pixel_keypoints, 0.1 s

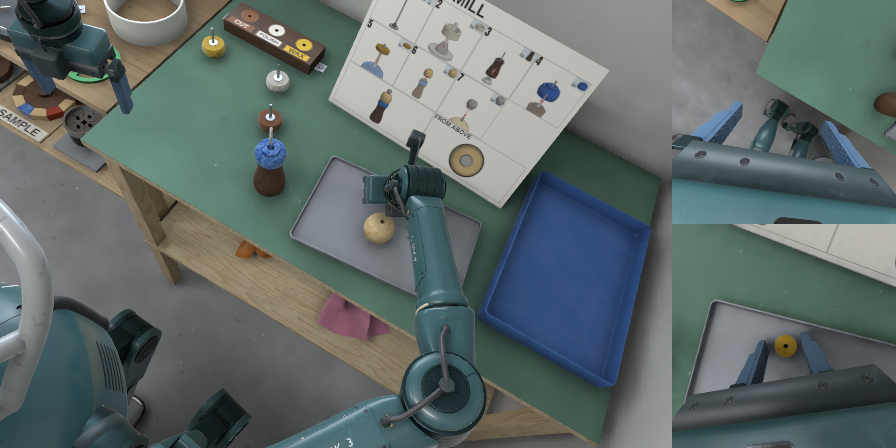R 89 -60 885, -16 -3 99, 99 1 16, 46. L -376 -196 702, -15 45 88, 97 24 4, 110. Base. Camera 762, 15 -44 -88

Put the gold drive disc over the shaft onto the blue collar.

R564447501535451502556452498 L222209500 B500500500
